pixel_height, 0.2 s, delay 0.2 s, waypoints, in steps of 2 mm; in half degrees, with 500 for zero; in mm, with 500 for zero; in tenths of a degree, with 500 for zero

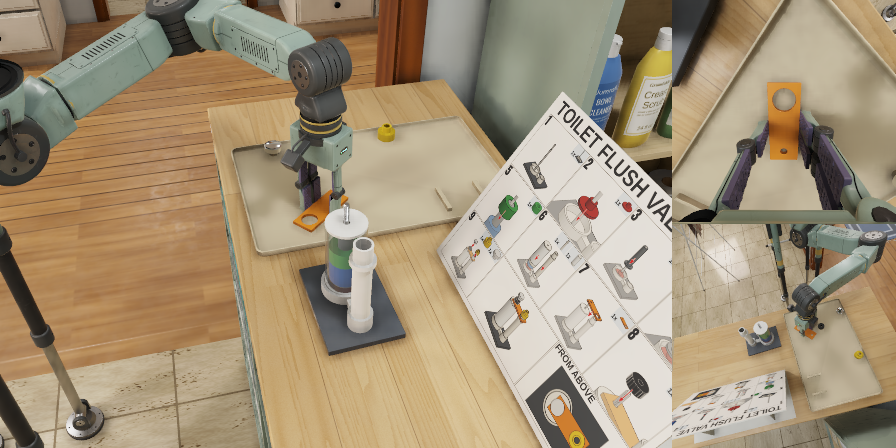R -18 682 823, 1 100 0, -81 1 59, 37. Base. Camera 1565, 0 66 75, 100 -1 0

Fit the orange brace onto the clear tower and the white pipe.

R321187456500500501491 B500500500
